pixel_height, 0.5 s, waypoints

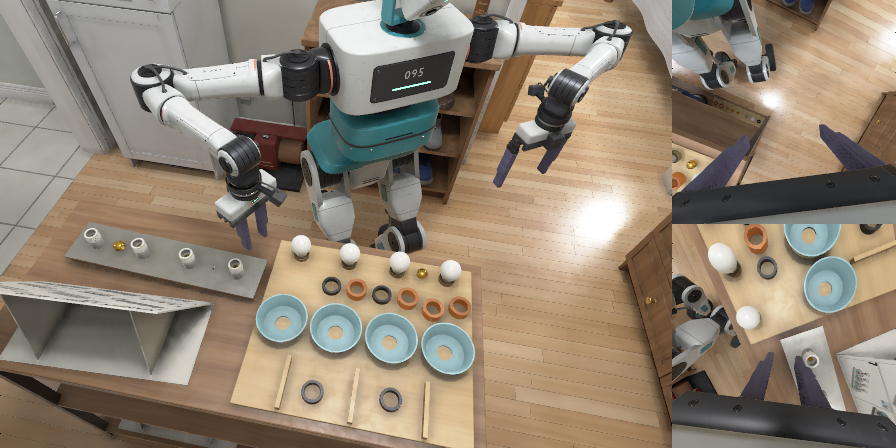R -163 812 575, -1 100 0, -64 -1 -77, 39. L 498 772 760, 0 100 0, 93 0 37, 128. Base. Camera 935, 3 79 61, 100 -3 0

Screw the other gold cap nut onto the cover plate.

R337242118500450499507 L520173162 B500500500
